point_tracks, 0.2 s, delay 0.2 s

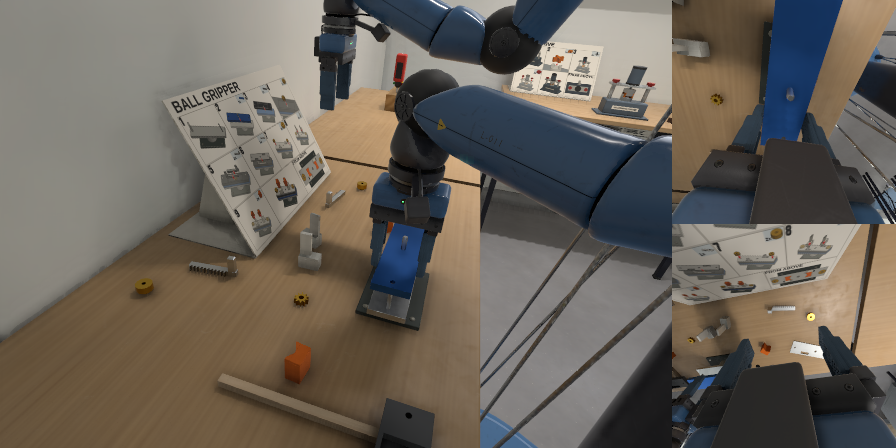R -1 -266 792, -6 85 52, 30 -48 82, 94. L 92 53 547, -6 85 52, 94 22 -25, 56. Base. Camera 426, 6 -85 -52
0: (338.2, 33.6, 0.729)
1: (325.6, 103.0, 0.745)
2: (342.2, 91.7, 0.839)
10: (412.0, 184.6, 0.484)
11: (424.2, 265.5, 0.537)
12: (373.0, 252.9, 0.556)
base: (0.000, 0.000, 0.000)

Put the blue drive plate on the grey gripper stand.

0: (338.2, 33.6, 0.729)
1: (325.7, 103.0, 0.745)
2: (342.2, 91.7, 0.838)
10: (411.8, 190.6, 0.487)
11: (420.5, 269.4, 0.542)
12: (376.3, 258.3, 0.558)
